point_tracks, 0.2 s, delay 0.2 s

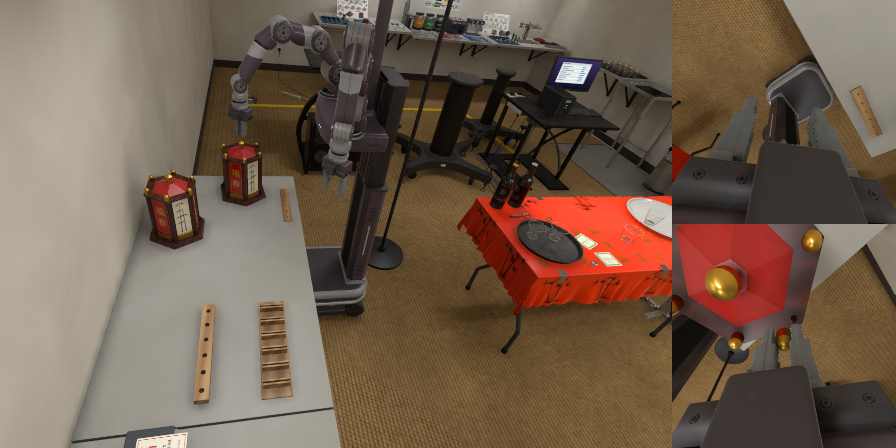R -431 -414 1722, -12 77 63, -92 -33 23, 17. L -9 -127 1361, -13 76 63, -81 -45 37, 56. Base. Camera 1105, 13 -76 -63
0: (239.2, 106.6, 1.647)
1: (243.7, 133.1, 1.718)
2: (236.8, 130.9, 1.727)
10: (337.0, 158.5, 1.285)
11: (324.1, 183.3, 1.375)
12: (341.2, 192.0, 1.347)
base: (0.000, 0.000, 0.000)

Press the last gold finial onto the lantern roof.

0: (236.9, 107.1, 1.653)
1: (239.7, 132.9, 1.727)
2: (235.9, 131.6, 1.731)
10: (337.1, 158.6, 1.285)
11: (324.1, 183.3, 1.375)
12: (341.3, 192.0, 1.347)
